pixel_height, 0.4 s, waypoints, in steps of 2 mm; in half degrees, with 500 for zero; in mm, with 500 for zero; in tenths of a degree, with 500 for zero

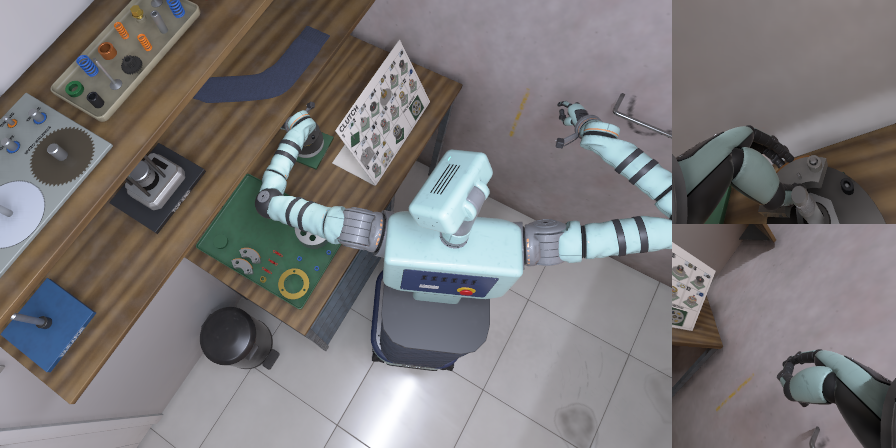R 564 1188 736, 1 97 26, 3 -26 97, 0, tips 28 65 80, 24 92 102, 4 34 54. L -280 1408 905, 13 93 35, 96 -3 -29, 27, tips 14 -18 104, 20 -57 106, 5 -57 105. Base. Camera 2351, -8 93 35, 100 8 0

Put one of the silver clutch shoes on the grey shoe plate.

R564121581t500500500i500500500m500500500 L290126468501500499485t502479495i499511497m500509497 B500500500
